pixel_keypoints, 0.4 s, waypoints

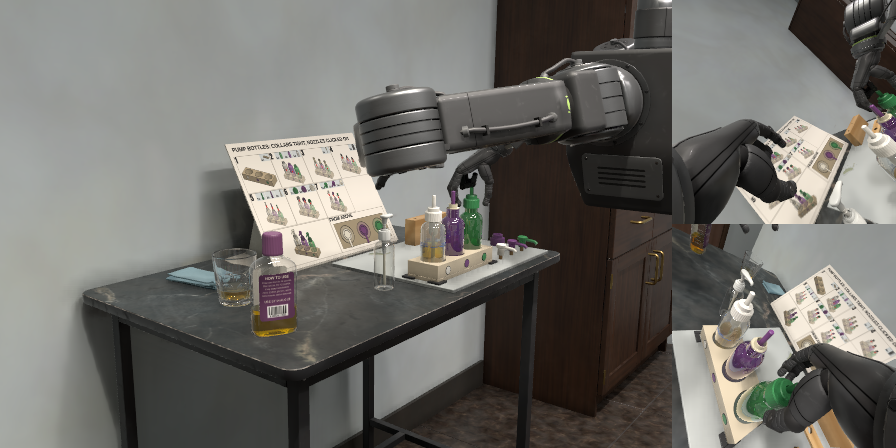R 288 -49 1478, 4 98 20, -98 0 19, 43, tips 12 11 104, 20 67 105, 5 67 105, -8 35 52, -18 33 48. L 83 -87 1288, -7 62 78, 9 78 -62, 25, tips 6 -21 104, 17 -79 105, 5 -37 53, -9 -36 47, -17 -35 42. Base. Camera 397, -1 -98 -20

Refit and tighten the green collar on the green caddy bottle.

R634379500641460517624465485t500500500i500500500m500500500r500500502l500500501 L552358500545444498541414501t500500500i500500500m500500500r500501500l500500500 B500500500
